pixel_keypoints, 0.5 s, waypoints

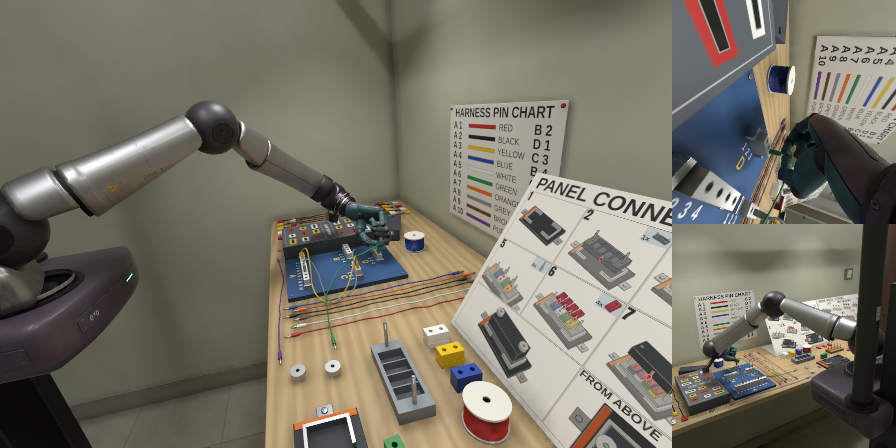R 113 60 796, 21 83 -52, 98 -17 12, 0, tips 14 40 105, 19 52 106, 7 44 67, -10 41 60, -21 39 55. Base. Camera 405, -12 -93 -35

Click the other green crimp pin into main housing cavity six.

R526446495532500486542498491t504491501i498510501m499500508r500499505l500500504 B500500500
